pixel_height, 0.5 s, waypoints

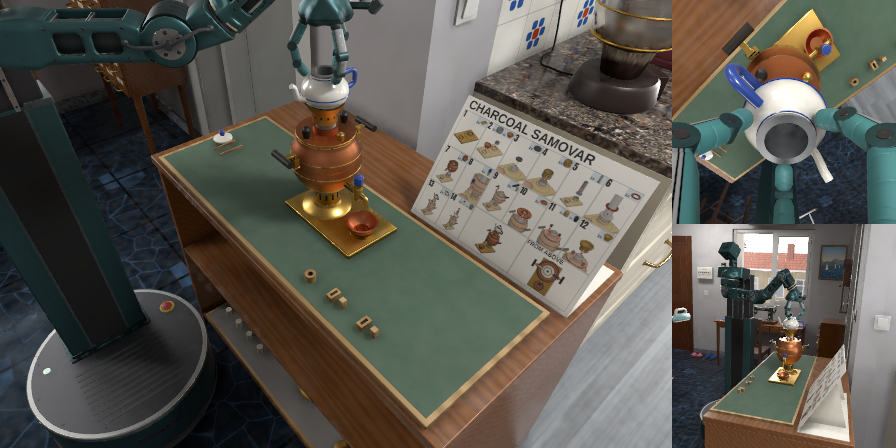R -20 412 912, -2 100 -3, -52 -3 -86, 65, tips 0 -41 153, 35 20 152, -35 20 152. Base. Camera 778, 0 67 74, 100 0 0

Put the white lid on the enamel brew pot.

R324059384t500500500i501500500m499500500 B499500500
